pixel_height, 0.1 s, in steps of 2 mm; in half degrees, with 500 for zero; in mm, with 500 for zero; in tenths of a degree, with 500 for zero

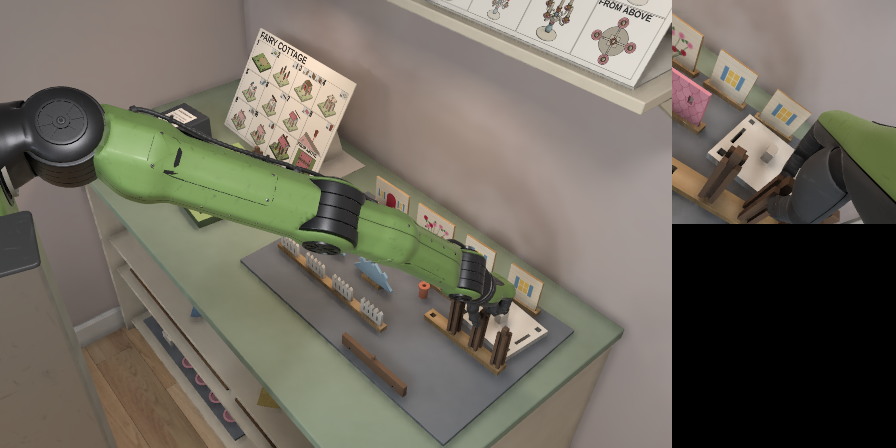R 283 931 841, 2 100 2, 76 -3 65, 4, tips 15 33 124, 15 60 125, 7 44 68, -10 41 59. Base. Camera 1859, 1 64 77, 100 -1 0

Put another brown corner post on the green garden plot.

R481316465500500500496t503520493i503480492m500500497r500501498 B500500500
